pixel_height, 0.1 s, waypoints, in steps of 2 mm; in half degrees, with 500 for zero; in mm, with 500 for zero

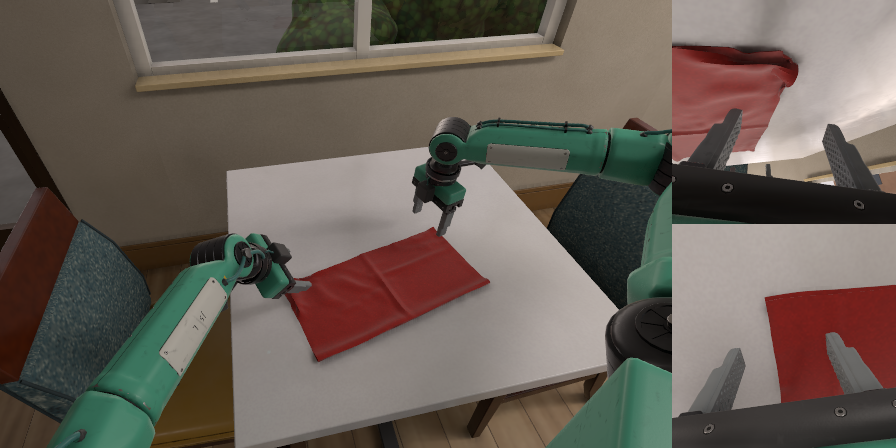R 212 607 690, -3 100 5, 51 6 -86, 74. L -84 601 533, 43 72 55, -54 -29 79, 74. Camera 1428, 0 67 74, 100 0 0

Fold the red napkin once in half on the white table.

R430215429500500499518 L288267432500500499518
